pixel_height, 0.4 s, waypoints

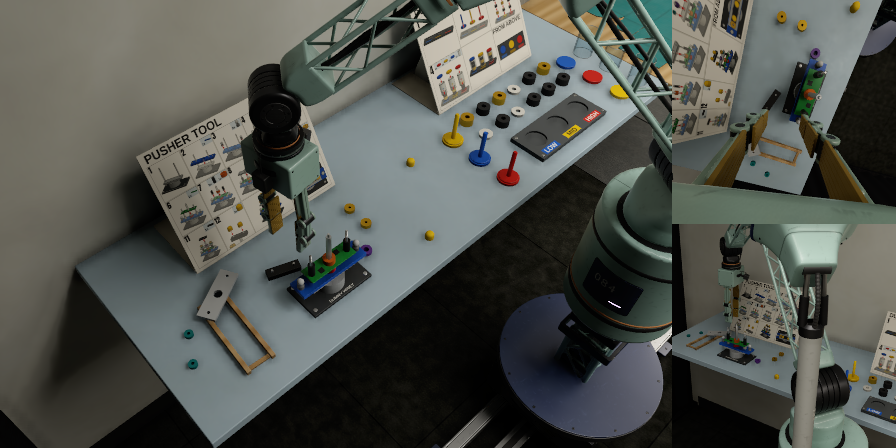R -99 1006 823, 1 100 0, 77 -1 -63, 64. Base. Camera 1197, 0 77 64, 100 0 0

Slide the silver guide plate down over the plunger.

R224258106500462502502 B500500500
